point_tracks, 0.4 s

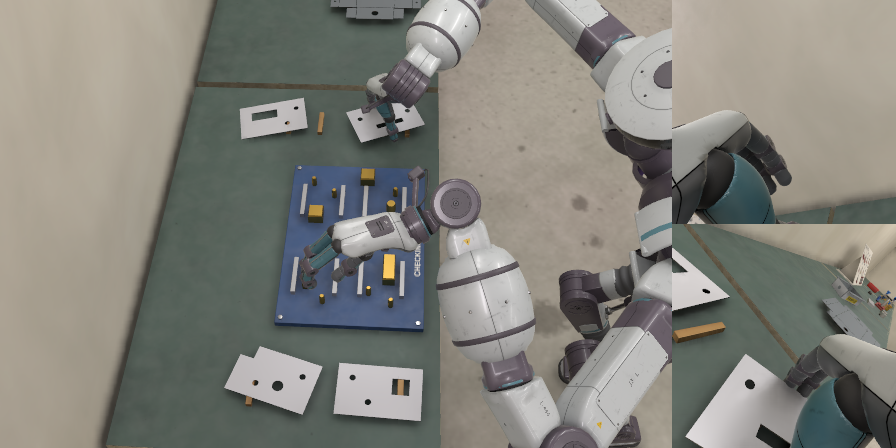R 121 -267 2015, 11 55 82, -33 -76 56, 105, tips 21 -4 153, 30 121 155, 6 122 155. L -18 84 1372, -51 62 59, 78 5 63, 42, tips 22 -27 153, 30 -89 154, 6 -90 154. Base. Camera 2342, -4 -60 -80
0: (380.0, 83.2, 1.917)
1: (392.4, 134.0, 1.981)
2: (374.5, 99.7, 2.050)
3: (0.021, -0.004, 0.153)
4: (0.030, 0.121, 0.155)
5: (0.006, 0.122, 0.155)
10: (361.8, 228.9, 1.301)
11: (338.4, 272.3, 1.391)
12: (309.9, 272.0, 1.353)
13: (0.022, -0.027, 0.153)
14: (0.030, -0.089, 0.154)
15: (0.006, -0.090, 0.154)
base: (0.000, 0.000, 0.000)

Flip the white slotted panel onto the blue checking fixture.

0: (380.2, 80.1, 1.908)
1: (391.5, 129.2, 1.976)
2: (375.6, 98.8, 2.038)
3: (0.021, 0.008, 0.155)
4: (0.029, 0.113, 0.157)
5: (0.006, 0.118, 0.155)
13: (0.022, -0.026, 0.153)
15: (0.005, -0.090, 0.154)
